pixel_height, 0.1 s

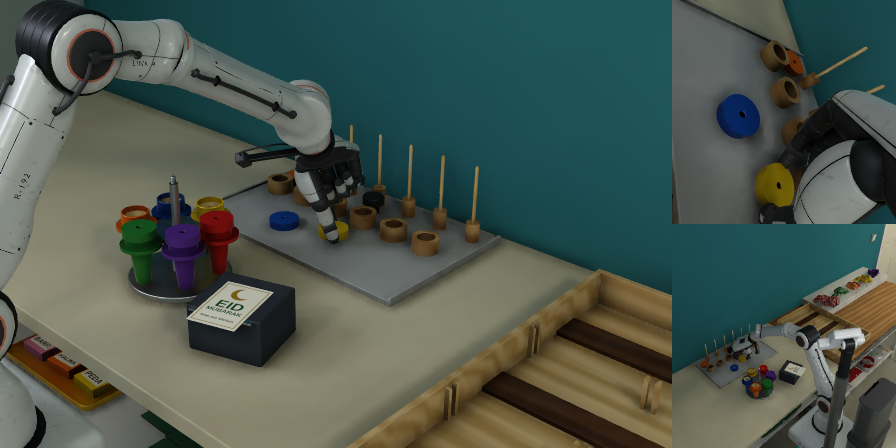R -5 748 1522, 26 97 1, -2 -1 100, 28, tips 21 32 176, 22 100 178, 9 62 100, -14 57 89, -30 56 80. Base. Camera 779, 0 44 90, 100 0 0

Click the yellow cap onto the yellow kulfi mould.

R330219037500500500485t502524495i502477495m500500496r500501496l501501497 B500500500
